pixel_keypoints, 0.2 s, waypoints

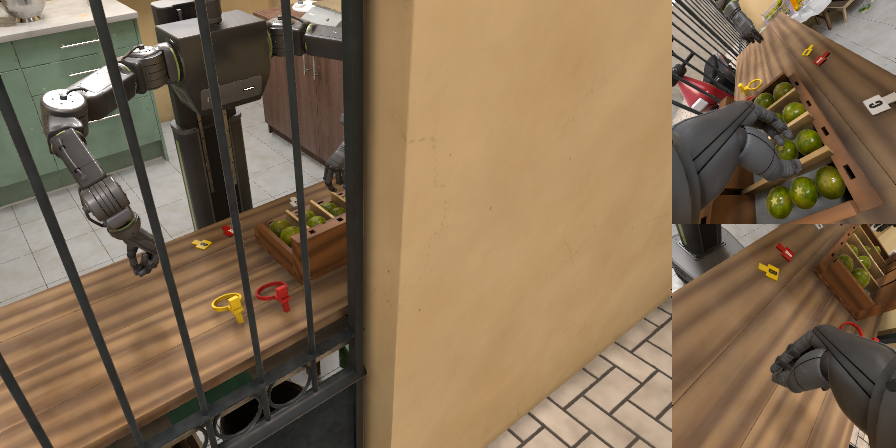R -426 100 1182, -28 89 35, 76 -2 65, 0, tips 13 35 104, 20 42 105, 5 41 105, -9 34 51, -18 34 46. L 6 -104 1411, 3 79 61, 72 -44 53, 27, tips 13 -19 104, 20 -59 105, 5 -59 105, -8 -34 55, -18 -33 50. Base. Camera 841, -3 -82 -57

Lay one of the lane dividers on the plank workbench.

R313514514298586510307586511t500504499i499498499m500498499r501499500l500500500 L504383501514440499497450498t500501500i500499500m500499500r500500499l500500500 B501501500
